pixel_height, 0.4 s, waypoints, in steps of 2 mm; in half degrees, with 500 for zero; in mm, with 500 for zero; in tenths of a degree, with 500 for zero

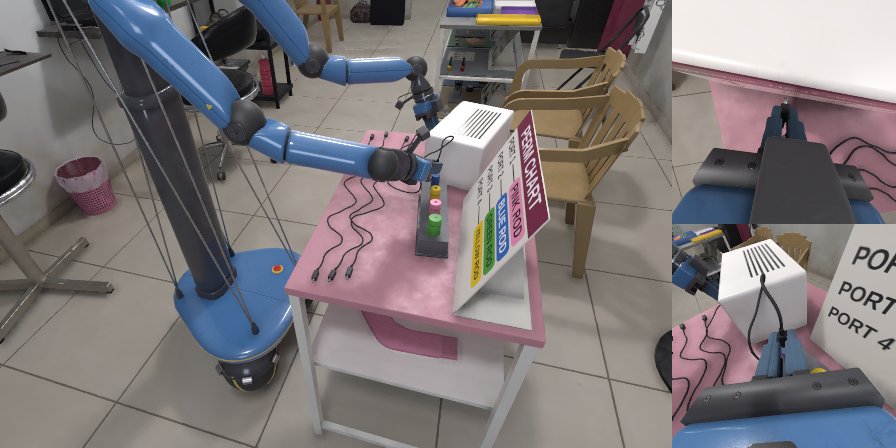R 232 569 913, 68 42 60, 66 0 -75, 11. L 301 636 1216, 34 91 -24, -58 0 -82, 11. Base. Camera 1478, -3 64 77, 100 5 0

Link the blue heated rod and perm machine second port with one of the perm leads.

R433166453500500500489 L436134421500500500489 B500500500
